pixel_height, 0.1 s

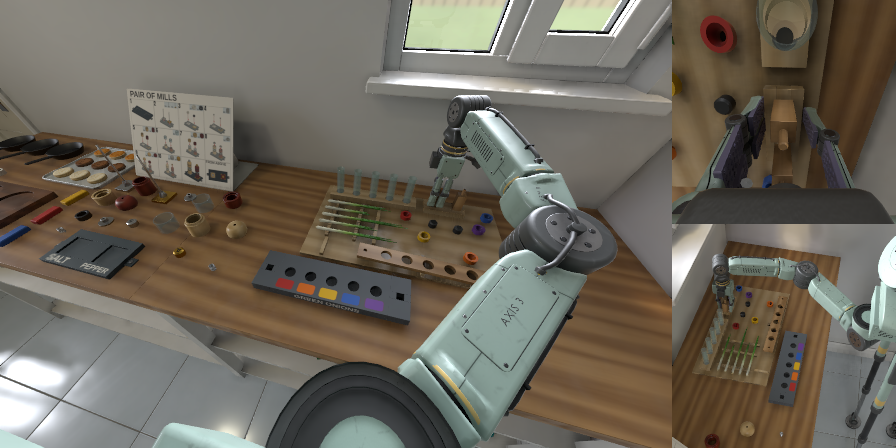R 306 439 561, 0 100 0, 23 0 97, 44. Base. Camera 501, 0 71 71, 100 0 0

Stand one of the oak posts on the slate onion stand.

R434197055500500500500 B500500500
